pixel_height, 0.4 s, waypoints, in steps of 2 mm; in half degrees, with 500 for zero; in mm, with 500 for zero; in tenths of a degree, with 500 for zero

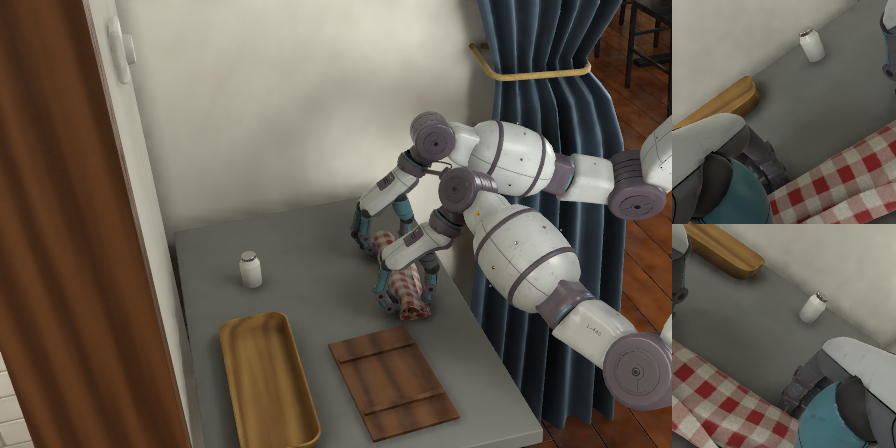R 15 1040 1606, 1 100 0, -98 1 -19, 39, tips 22 26 153, 30 86 155, 5 86 155. L 51 1040 1414, 1 100 0, 98 -1 19, 40, tips 22 -26 154, 30 -86 155, 5 -87 154. Base. Camera 1912, -4 52 85, 100 9 0

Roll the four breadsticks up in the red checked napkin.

R388244435500500500485t500509499i500491499m501493499 L411297435500500500483t501491499i500509498m501507499 B500500500
